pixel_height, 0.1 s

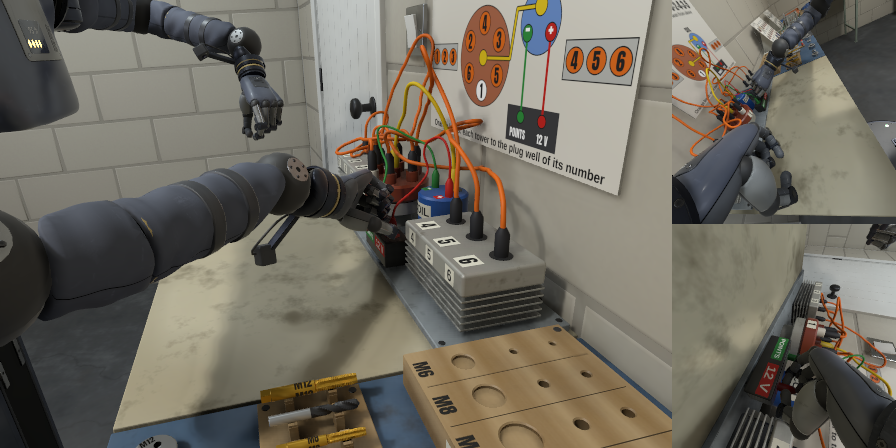R 76 263 618, 85 53 4, -4 -1 100, 0, tips 15 38 105, 19 59 108, 6 45 63, -10 44 56, -22 42 51. L -185 179 946, -15 98 -10, -53 0 85, 11, tips 17 -29 106, 18 -65 107, 7 -44 74, -10 -40 66, -22 -39 59. Base. Camera 321, -2 37 93, 100 6 0

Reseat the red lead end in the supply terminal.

R397234052499500500501t505520486i504479484m500500500r500500500l500500500 L253140142500500500501t500500500i500500500m500500499l500500500 B500500500
